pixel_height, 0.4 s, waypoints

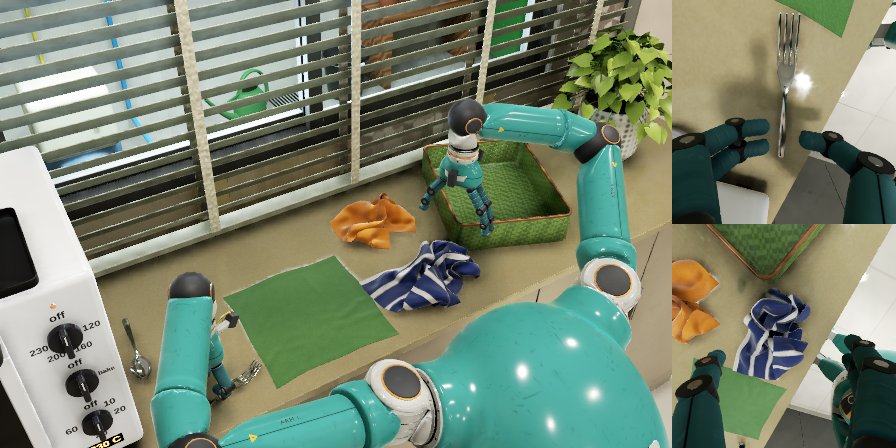R 242 884 1140, 0 100 -1, 82 -1 -57, 126, tips 0 -75 146, 12 74 147, -12 74 147. L -243 1000 791, 0 100 1, 74 1 -68, 28, tips 0 23 129, 12 -22 131, -12 -22 131. Base. Camera 1055, -1 62 78, 100 1 0

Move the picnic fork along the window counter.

R455215171500500500500 L213404000500501500501t500501500i500500500m500500500
